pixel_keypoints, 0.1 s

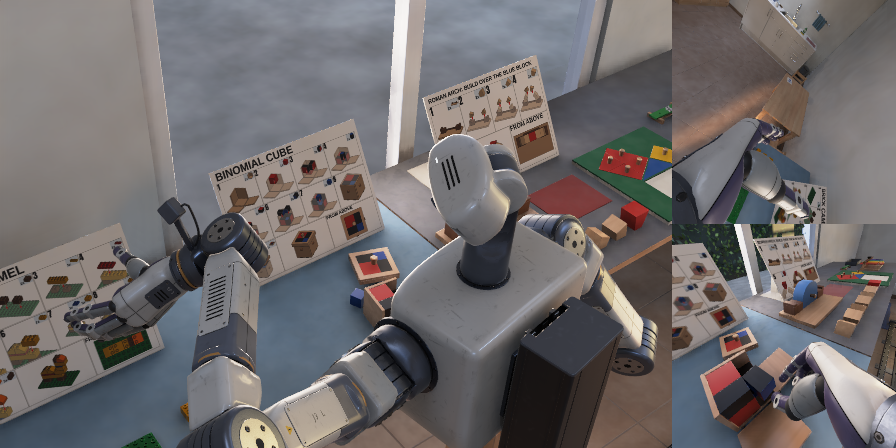R 196 190 2006, -57 38 73, 53 -52 67, 7, tips 15 30 124, 15 62 125, 6 43 74, -10 40 66, -21 39 59. L -339 87 1264, -77 -9 63, 44 -79 43, 96, tips 15 12 123, 21 -106 124, 4 -106 125, -13 -107 122, -28 -104 102. Base. Camera 2225, 1 -78 -63

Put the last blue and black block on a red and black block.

R620588506584626503587618501t500510496i502488496m500500498r500500498l500500500 L316607500 B500500500
